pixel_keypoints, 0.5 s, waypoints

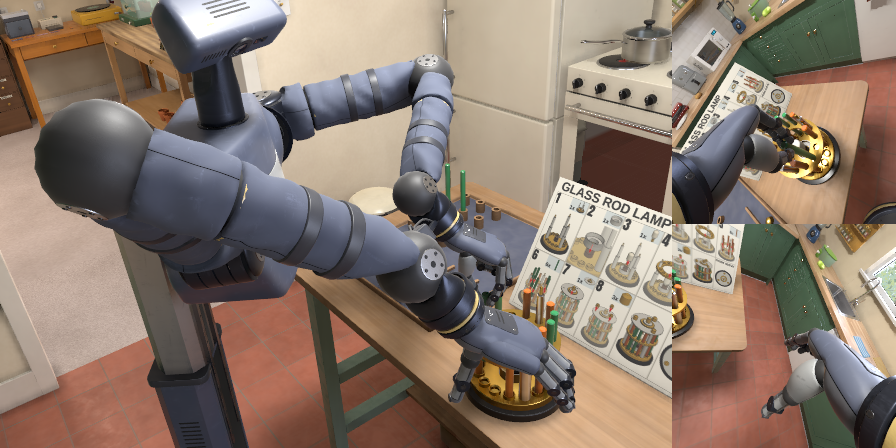R 201 196 734, 11 86 49, 99 -8 -8, 96, tips 15 -12 123, 21 106 124, 4 106 125, -13 107 122, -28 104 102. L 255 123 1067, 15 86 49, -97 3 24, 5, tips 15 -35 124, 24 -55 125, 6 -55 125, -10 -43 55, -22 -42 50. Base. Camera 892, -11 -86 -49

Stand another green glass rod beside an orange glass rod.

L644544519641630517653630518t500488496i499506497m500507497r500500500l500500500 B500500500
